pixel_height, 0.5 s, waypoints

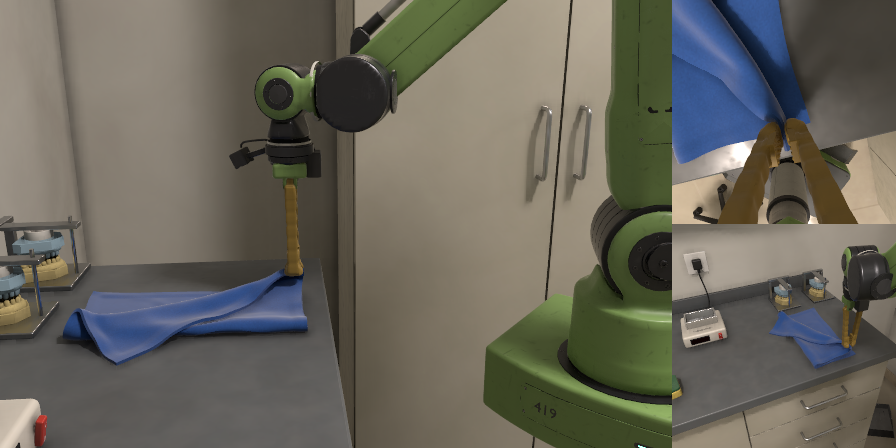R -67 335 932, 1 100 0, -2 0 100, 3. Camera 392, 0 28 96, 100 1 0

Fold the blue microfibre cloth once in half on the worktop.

R294276034500500501510
